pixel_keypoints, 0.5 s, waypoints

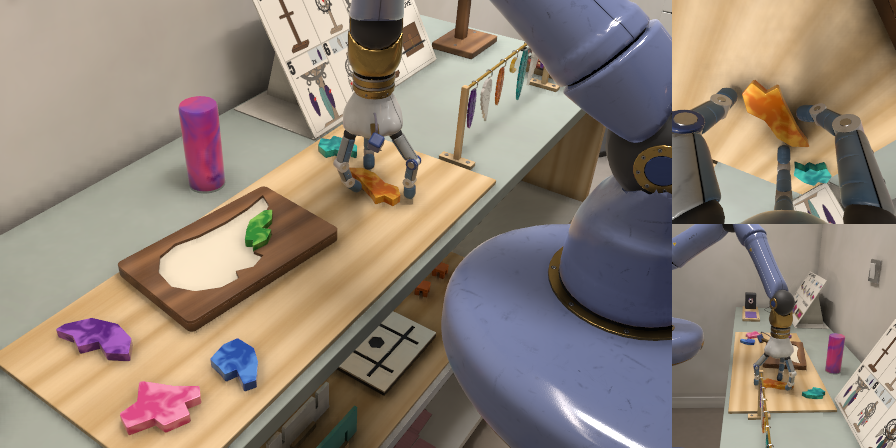R 53 -70 1121, 0 80 60, -87 -29 39, 76, tips 0 -65 147, 21 13 147, -42 24 147. Base. Camera 640, 0 -80 -60

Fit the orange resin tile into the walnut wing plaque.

R535328501562445500504419502t500501500i500500500m500500500 B500500500
